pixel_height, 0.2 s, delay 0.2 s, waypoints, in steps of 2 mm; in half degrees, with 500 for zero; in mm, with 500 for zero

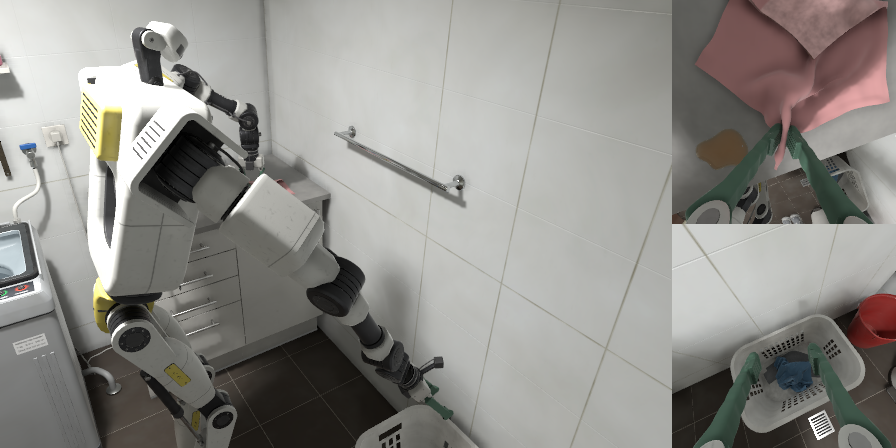R 310 1132 1001, 62 77 18, 28 0 -96, 74. L -341 880 1892, 0 100 0, 100 0 -2, 5. Camera 1776, 0 48 88, 100 -1 0

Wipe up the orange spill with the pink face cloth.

R438400322500499500500 L253191448499500500495
